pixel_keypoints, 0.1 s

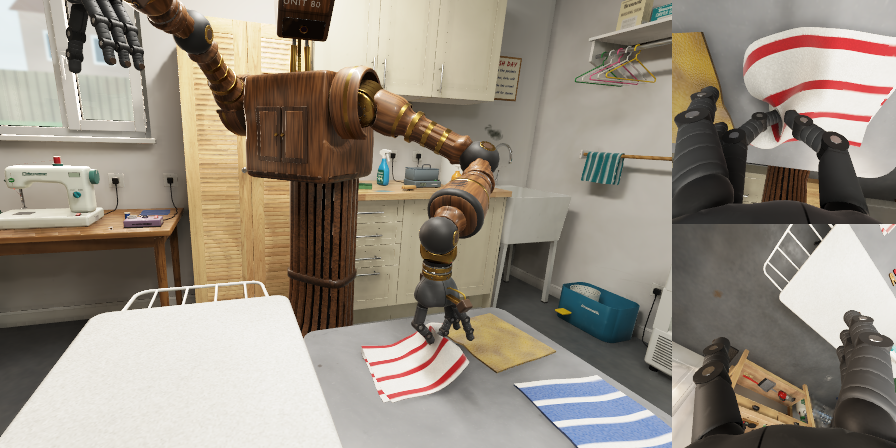R -400 -275 578, -3 97 24, 88 14 -45, 126, tips 0 -75 145, 23 74 147, 0 74 147, -23 74 147. L 215 248 757, 3 96 27, -95 11 -30, 0, tips 0 8 144, 23 -78 145, 0 -9 146, -23 -77 145. Camera 1220, 3 -97 -24

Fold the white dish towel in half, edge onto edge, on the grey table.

R253139500 L595599513592673514600669513t500485493i500500500m500523488r500500500
